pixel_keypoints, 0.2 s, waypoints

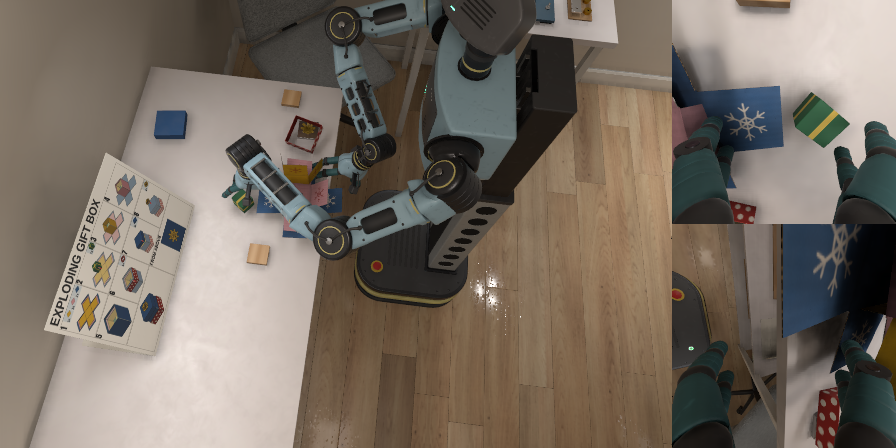R -5 -133 1459, -52 27 81, -85 -26 -46, 112, tips 19 -66 131, 19 68 131, -19 66 131, -19 -66 131. L -218 -86 1390, -1 37 93, -100 -9 2, 112, tips 18 85 120, 19 -71 129, -19 -66 131, -19 66 131. Base. Camera 2118, 2 -37 -93

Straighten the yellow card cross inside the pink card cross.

R520409501516441501478421501i500498501m500500500r500500500 L416423502397450502444456503t500500500i500505502m500499499r500499499 B500500500
